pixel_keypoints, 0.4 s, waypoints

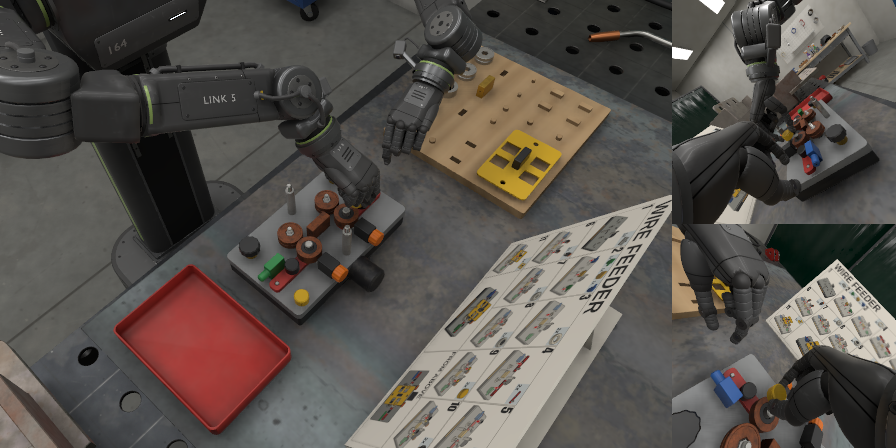R 29 -40 847, 0 57 82, 89 38 -26, 7, tips 14 26 104, 13 55 105, 5 37 52, -8 36 47, -18 35 43. L 91 -112 894, -18 79 59, 48 -45 75, 13, tips 12 -22 105, 13 -57 105, 6 -37 62, -8 -34 56, -18 -33 50. Base. Camera 778, 0 -58 -82

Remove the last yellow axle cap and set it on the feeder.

R543375512531455507544457514t500517494i502483494m500500500r500500500l500500500 L595250537583348538583360543t500500500i500500500m499500500r500500500l500500500 B500500500
